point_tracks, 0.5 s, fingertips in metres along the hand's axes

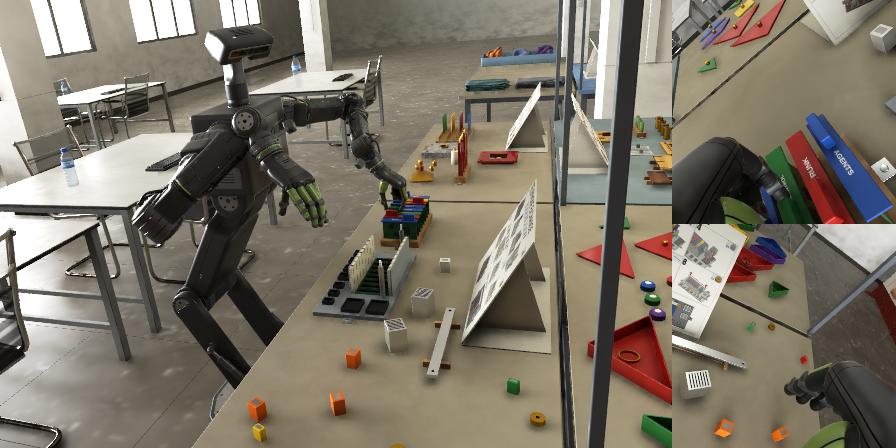R -73 -20 1225, 10 93 36, 78 16 -61, 96, tips 15 -12 123, 21 106 124, 4 106 125, -13 107 122, -28 104 102. L 191 -57 1881, 5 93 37, -95 -7 32, 21, tips 15 -22 125, 15 -72 126, 6 -43 74, -10 -40 66, -22 -39 59. Base. Camera 756, -10 -93 -36
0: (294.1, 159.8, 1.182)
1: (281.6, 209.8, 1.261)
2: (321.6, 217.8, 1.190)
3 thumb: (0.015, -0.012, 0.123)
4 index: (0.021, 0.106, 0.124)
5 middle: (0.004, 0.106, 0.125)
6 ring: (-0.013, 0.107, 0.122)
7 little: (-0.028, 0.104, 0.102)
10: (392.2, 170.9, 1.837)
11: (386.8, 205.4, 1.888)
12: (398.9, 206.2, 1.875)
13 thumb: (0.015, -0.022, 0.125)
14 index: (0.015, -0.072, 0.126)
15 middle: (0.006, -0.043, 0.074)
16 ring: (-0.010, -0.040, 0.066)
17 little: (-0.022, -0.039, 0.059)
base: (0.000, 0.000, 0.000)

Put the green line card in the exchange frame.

0: (294.2, 159.8, 1.182)
1: (281.8, 209.9, 1.261)
2: (321.8, 217.8, 1.190)
10: (391.5, 159.0, 1.822)
11: (388.4, 194.3, 1.871)
12: (395.8, 194.7, 1.863)
13 thumb: (0.016, -0.034, 0.122)
14 index: (0.017, -0.059, 0.123)
15 middle: (0.006, -0.043, 0.069)
16 ring: (-0.010, -0.040, 0.061)
17 little: (-0.020, -0.040, 0.055)
